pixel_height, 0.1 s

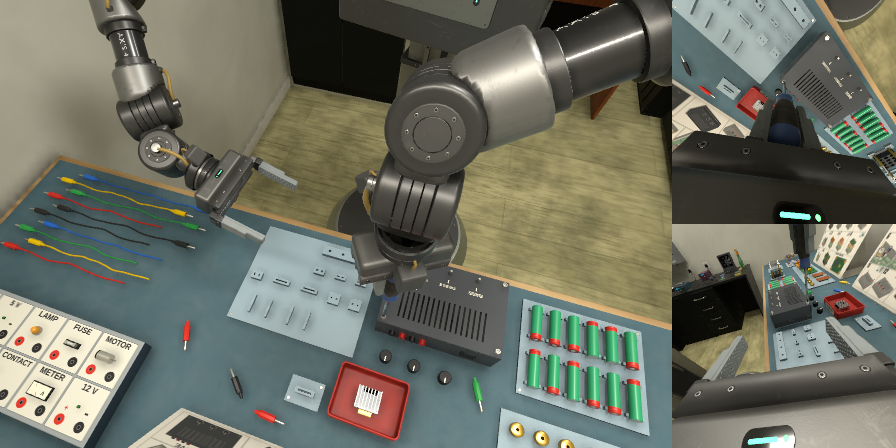R -114 552 372, 89 25 -38, -40 0 -92, 110. L 71 502 213, 0 100 0, 98 0 22, 29. Base. Camera 719, -1 85 53, 100 2 0

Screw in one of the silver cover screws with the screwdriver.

R274208167 L391280222500501500471 B500500500
